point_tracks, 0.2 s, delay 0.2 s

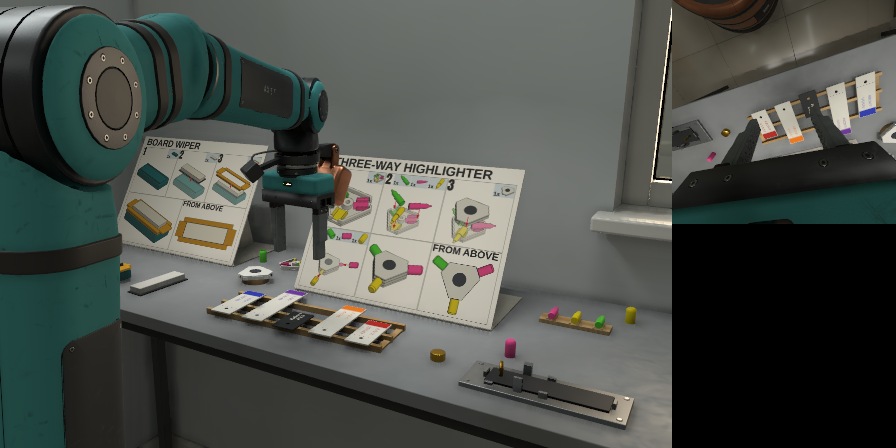R -59 38 1021, 1 97 24, -81 -13 58, 70. Camera 455, 0 -97 -24
0: (296.4, 172.2, 0.993)
1: (320.5, 251.0, 0.995)
2: (276.9, 242.3, 1.047)

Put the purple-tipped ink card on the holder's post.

0: (260.3, 204.8, 1.085)
1: (281.3, 275.6, 1.095)
2: (244.6, 268.4, 1.134)
